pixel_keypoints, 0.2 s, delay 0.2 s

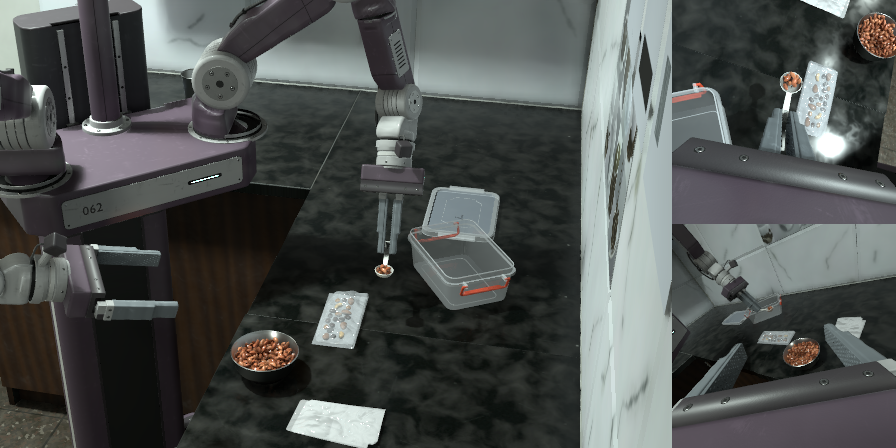R -265 89 1507, 88 6 46, 34 59 -73, 110. L 92 41 1795, -8 100 0, -99 -8 10, 9. Camera 1036, 1 -87 -49

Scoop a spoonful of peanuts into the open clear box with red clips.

R245583500315547500334629500 L578410528574507528586506530
